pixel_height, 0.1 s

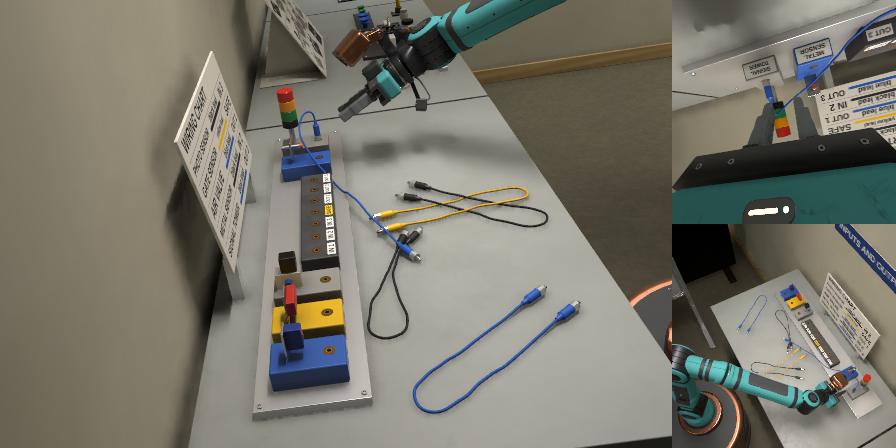R -52 520 1345, -86 51 -7, 5 -5 -100, 28. Camera 627, -7 50 86, 99 14 0

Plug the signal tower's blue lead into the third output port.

R358107129480495491500
